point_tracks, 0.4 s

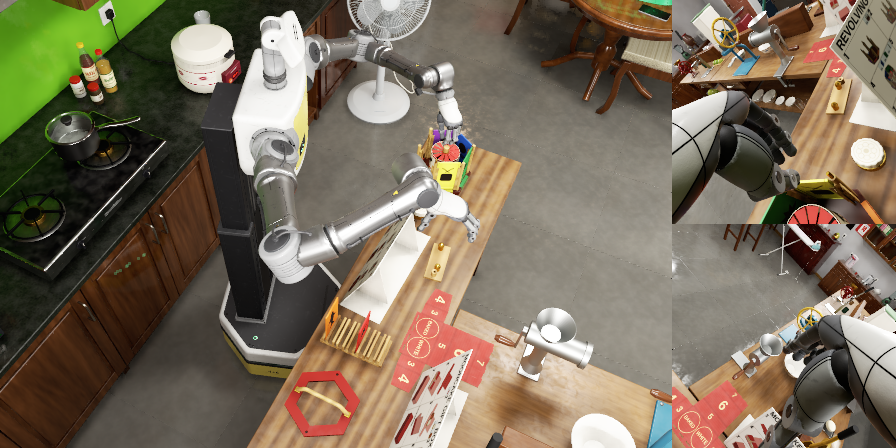R 275 9 1566, -2 60 80, 99 11 -6, 104, tips 9 -10 133, 25 112 135, 6 113 135, -11 113 131. L 390 -306 2243, 0 62 78, -42 -71 57, 15, tips 16 -35 134, 26 -66 135, 6 -66 136, -11 -43 71. Base. Camera 1898, 1 -60 -80
0: (452.8, 196.2, 1.470)
1: (420.2, 223.9, 1.570)
2: (469.7, 229.4, 1.562)
3: (0.009, -0.010, 0.133)
4: (0.025, 0.112, 0.135)
5: (0.006, 0.113, 0.135)
6: (-0.011, 0.113, 0.131)
10: (448.5, 112.0, 2.149)
11: (441.2, 134.5, 2.252)
12: (446.2, 140.6, 2.233)
13: (0.016, -0.035, 0.134)
14: (0.026, -0.066, 0.135)
15: (0.006, -0.066, 0.136)
16: (-0.011, -0.043, 0.071)
base: (0.000, 0.000, 0.000)

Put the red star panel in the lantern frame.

0: (452.6, 196.3, 1.470)
1: (420.0, 224.0, 1.570)
2: (469.6, 229.4, 1.561)
5: (0.007, 0.113, 0.135)
10: (447.2, 126.8, 2.070)
11: (438.8, 149.6, 2.172)
12: (446.0, 155.2, 2.156)
